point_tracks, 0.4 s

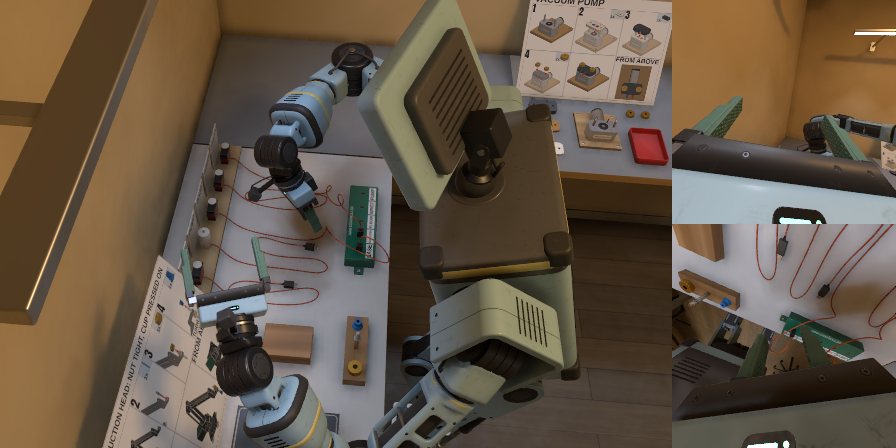R -57 -8 1620, 33 68 65, -46 -49 74, 46. L -197 46 1211, -23 -93 27, 95 -17 25, 110. Base. Camera 1462, 3 -61 -79
0: (290.6, 181.4, 1.542)
1: (316.4, 226.4, 1.596)
2: (304.1, 212.4, 1.644)
10: (233.4, 318.1, 1.178)
11: (257.1, 243.4, 1.227)
12: (181.4, 256.8, 1.195)
base: (0.000, 0.000, 0.000)

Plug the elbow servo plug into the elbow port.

0: (267.6, 204.8, 1.536)
1: (299.1, 246.3, 1.589)
2: (293.0, 228.1, 1.638)
10: (233.2, 318.1, 1.178)
11: (256.9, 243.3, 1.227)
12: (181.1, 256.8, 1.195)
